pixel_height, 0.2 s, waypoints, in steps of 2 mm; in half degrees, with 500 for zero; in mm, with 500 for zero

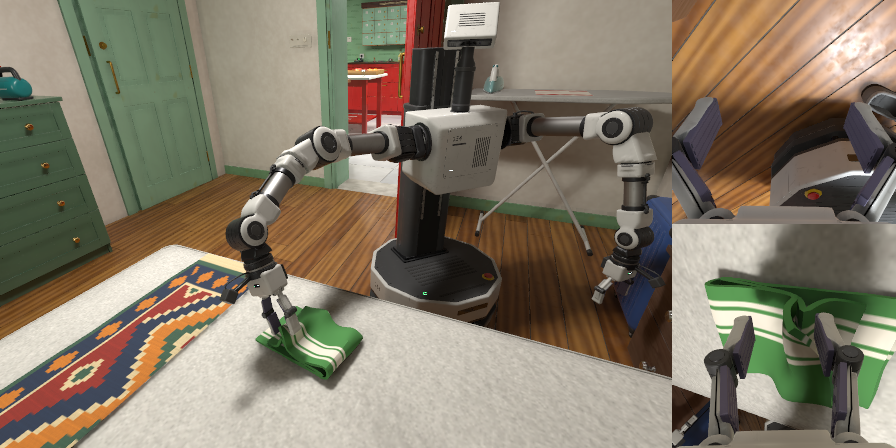R -126 529 568, 32 90 -31, -76 44 48, 49. L 836 715 865, 0 100 0, -94 0 -33, 96. Camera 1122, -1 45 89, 100 3 0

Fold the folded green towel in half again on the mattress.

R282325296500500500492 L608297203500500500500
